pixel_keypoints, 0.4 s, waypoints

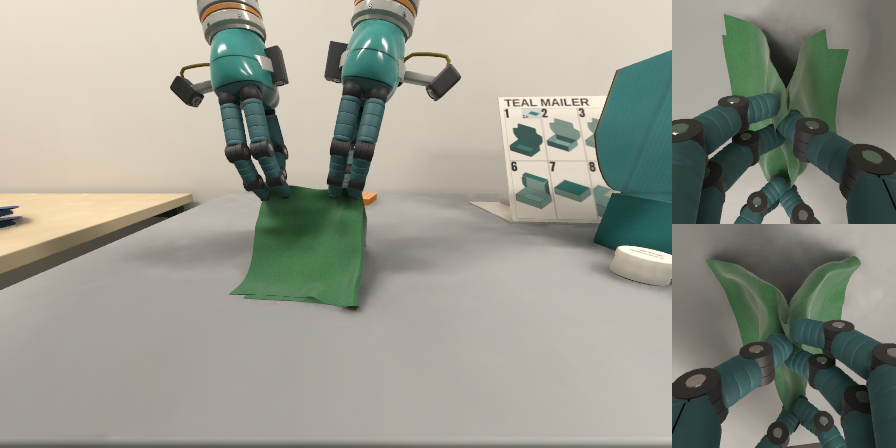R 13 -47 262, -20 93 31, -13 29 -95, 0, tips 0 -3 145, 12 12 144, -12 7 149. L -73 -47 268, 19 95 26, 12 -28 95, 0, tips 0 4 146, 12 -11 146, -12 -6 147. Base. Head 0 19. Camera 154, 0 -95 -33

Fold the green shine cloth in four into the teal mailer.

R563103251525318292526311274t500511495i500502501m500484494 L398109231441321282433314263t500475485i500517493m500521489 B500500500 E501500
